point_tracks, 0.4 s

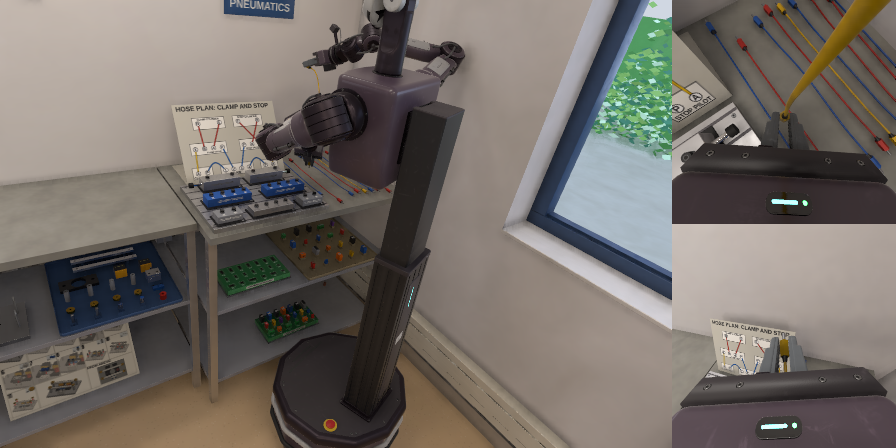R -105 -601 1592, -79 0 62, 58 -34 74, 13. L -110 -252 1750, -5 41 91, 99 16 -2, 13. Base. Camera 1612, 14 -85 -51
0: (332.1, 54.9, 1.518)
1: (304.4, 63.0, 1.580)
2: (309.8, 62.5, 1.604)
10: (308.1, 145.0, 1.641)
11: (312.3, 162.4, 1.750)
12: (304.5, 161.1, 1.751)
base: (0.000, 0.000, 0.000)

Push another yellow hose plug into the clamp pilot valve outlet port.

0: (330.7, 60.1, 1.536)
1: (302.7, 66.2, 1.593)
2: (305.9, 66.5, 1.610)
10: (307.0, 137.7, 1.615)
11: (309.3, 155.7, 1.724)
12: (304.4, 154.9, 1.724)
